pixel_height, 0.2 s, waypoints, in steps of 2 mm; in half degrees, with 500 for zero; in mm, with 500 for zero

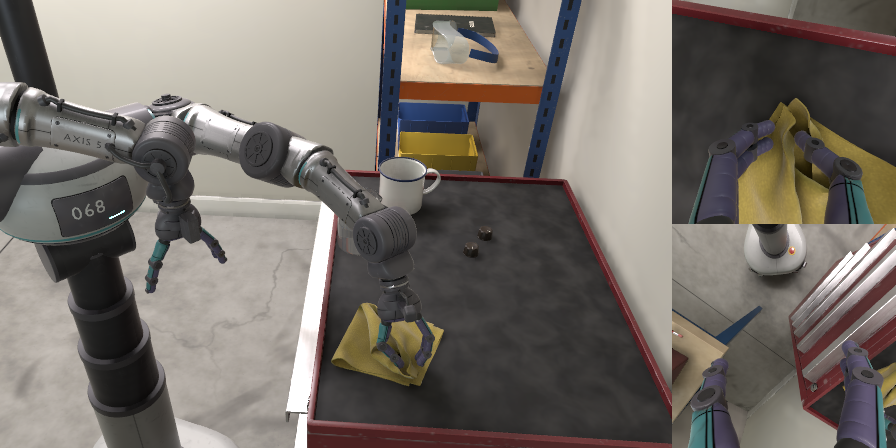R -189 483 586, 0 100 0, 76 0 65, 83, tips 0 -50 96, 8 49 97, -8 49 97. L 102 591 535, 21 89 -41, -98 17 -14, 16, tips 0 14 96, 8 -13 97, -8 -13 96. Camera 1573, 0 57 82, 100 -1 0

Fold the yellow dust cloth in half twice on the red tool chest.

L409352496501501500501t500500500i500500500m500500500
